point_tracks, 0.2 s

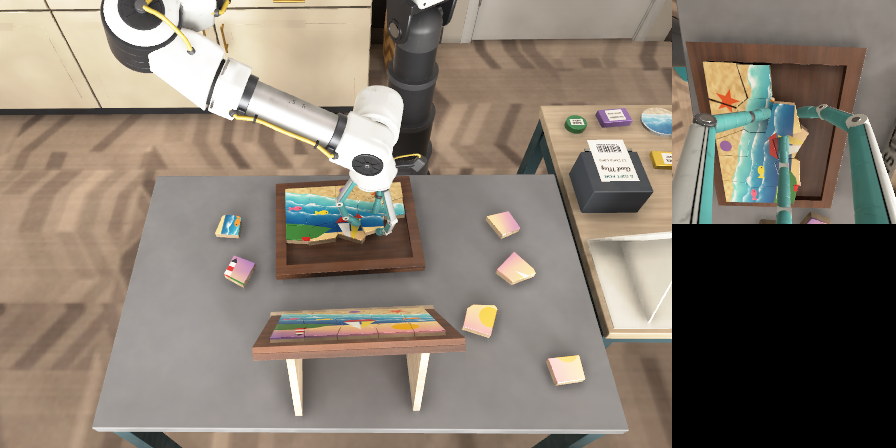R 70 -6 1059, 2 56 83, -42 76 -50, 40, tips 0 -27 200, 24 13 200, -22 13 199. Base. Camera 1734, -2 -56 -83
0: (371.6, 183.2, 0.959)
1: (374.9, 208.9, 1.074)
2: (363.6, 231.2, 1.044)
3: (0.000, -0.027, 0.200)
4: (0.024, 0.013, 0.200)
5: (-0.022, 0.013, 0.199)
base: (0.000, 0.000, 0.000)

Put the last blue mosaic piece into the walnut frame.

0: (371.6, 183.2, 0.959)
1: (375.0, 208.5, 1.074)
2: (363.4, 231.5, 1.043)
3: (0.000, -0.027, 0.199)
4: (0.025, 0.014, 0.200)
5: (-0.023, 0.014, 0.199)
